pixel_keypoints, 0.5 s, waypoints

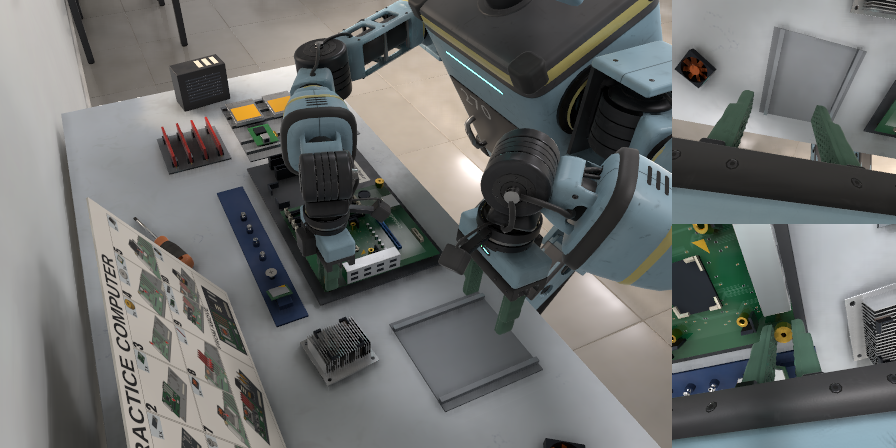R -13 88 937, 1 75 66, 39 61 -69, 17. L 193 102 722, 1 75 66, -40 -60 69, 60. Base. Camera 732, -2 -75 -66

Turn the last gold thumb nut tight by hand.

R490498500496570497486587503 L666515500632586500669652500 B500500500
